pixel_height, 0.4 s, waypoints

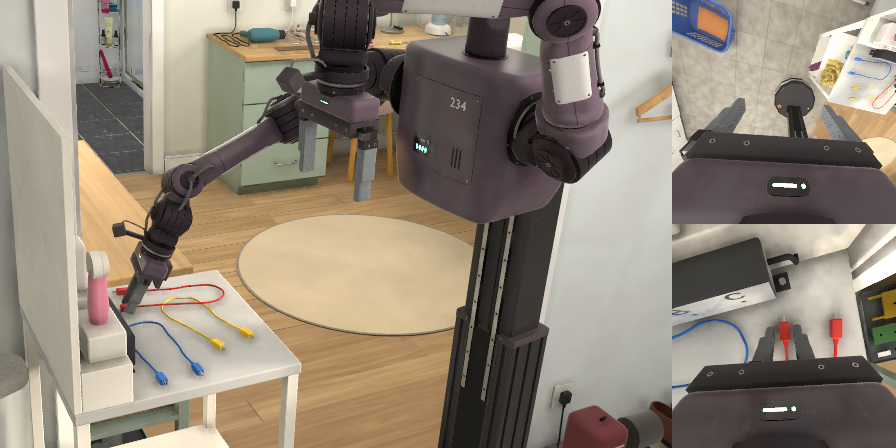R -357 953 1691, -39 91 -15, -34 0 94, 26. L 30 440 1163, 0 100 0, -61 0 79, 110. Base. Camera 968, 3 40 92, 100 -7 0

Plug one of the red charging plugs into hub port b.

R129303016500500500474 L333176528500500500500 B500500500
